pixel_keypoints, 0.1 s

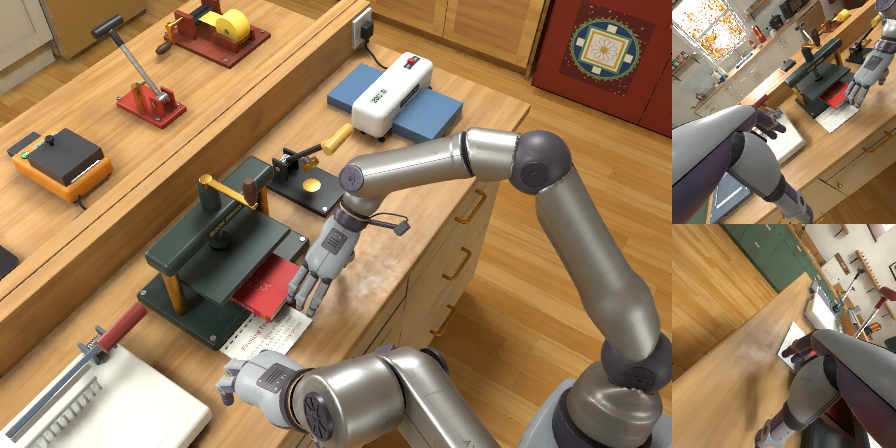R -22 118 1244, -17 54 83, -56 64 -53, 106, tips 17 -12 135, 28 113 138, 5 116 138, -18 116 134. L -67 234 817, 0 63 77, 77 49 -40, 106, tips 17 12 136, 28 -115 137, 6 -116 138, -18 -116 134. Camera 1070, 0 -64 -77

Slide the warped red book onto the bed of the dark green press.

R481530510491545509454611510t500502501i500501500m500500500r500500500 L440709500
